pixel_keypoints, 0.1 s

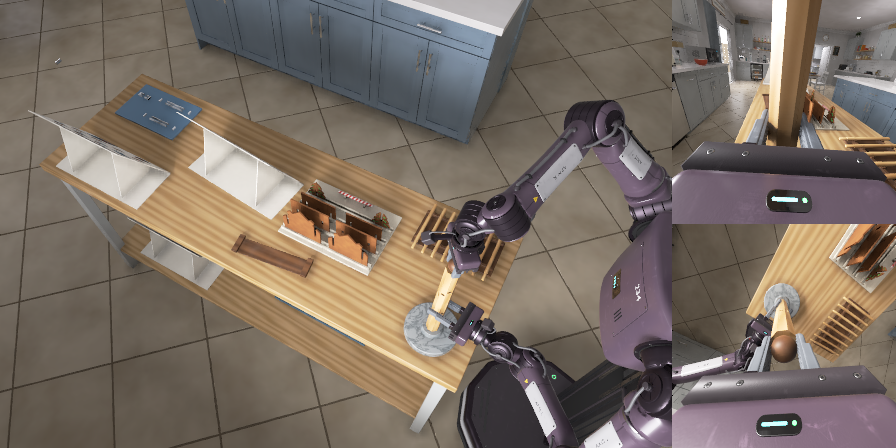R 285 101 1215, 0 52 85, -13 -85 52, 34. L 284 231 1430, -81 -49 31, 58 -69 43, 38. Base. Camera 2375, -2 -54 -84

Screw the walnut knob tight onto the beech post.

R625526504617574506612550502 L635656503602612504593631507 B500500500
